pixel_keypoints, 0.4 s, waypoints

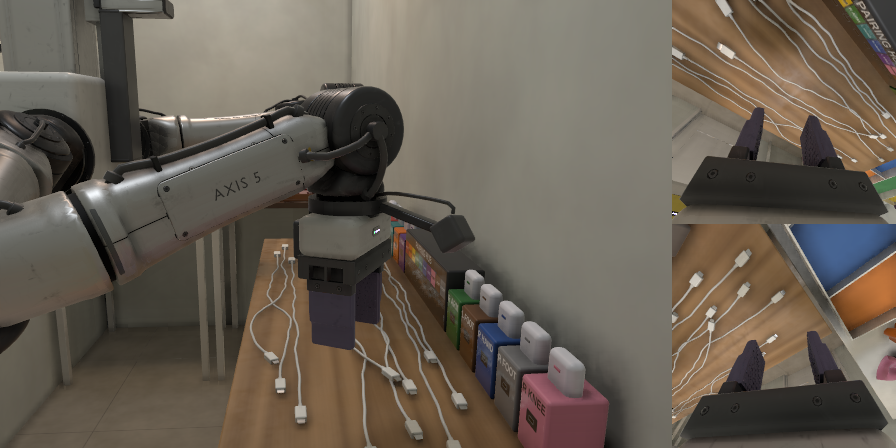R 11 89 491, 0 98 19, -40 18 -90, 54. L 11 -42 967, 0 97 22, 53 19 -82, 47. Base. Camera 333, 1 -98 -21

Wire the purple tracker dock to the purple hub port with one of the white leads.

R554490533573662500529687559 L519395554532491567506486541 B500500500
